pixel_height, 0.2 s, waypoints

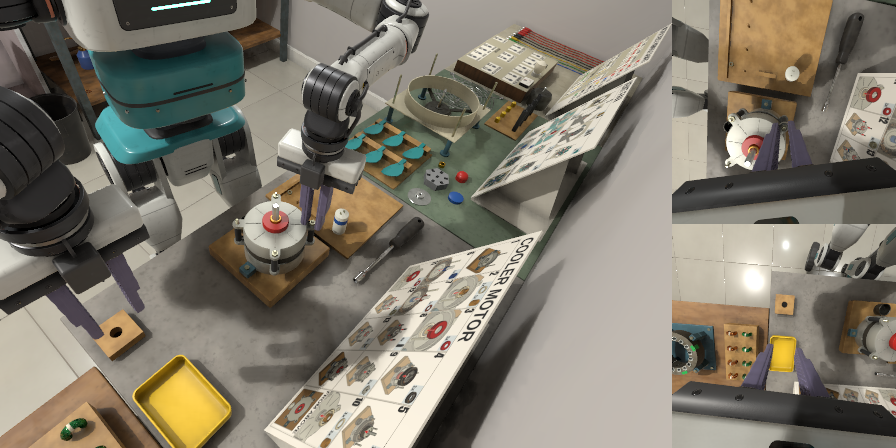R -210 454 209, 0 100 0, 69 0 72, 39. L 29 532 450, 0 100 0, 93 0 -37, 16. Base. Camera 654, 10 76 64, 99 -13 0

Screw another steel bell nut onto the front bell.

R113312200 L312218121500442500500 B500500500
